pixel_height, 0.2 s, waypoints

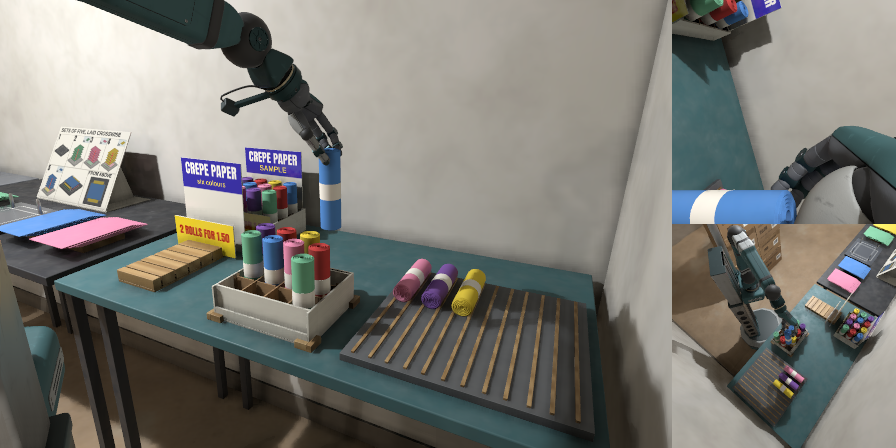R -14 129 771, 49 87 -11, 27 -3 96, 33, tips 16 23 124, 21 71 125, 4 70 125. Base. Camera 432, 0 32 95, 100 0 0

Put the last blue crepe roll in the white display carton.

R327168276499498500485t502517496i499488497m500495499 B500500500
